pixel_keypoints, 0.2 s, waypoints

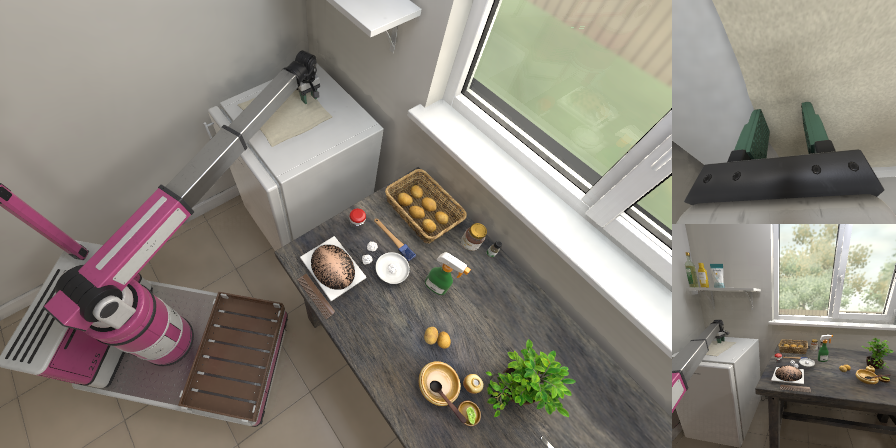R -123 -572 1693, 0 50 87, -83 49 -28, 42. Camera 1200, 0 -50 -87

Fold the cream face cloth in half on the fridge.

R470277502477308501467314503
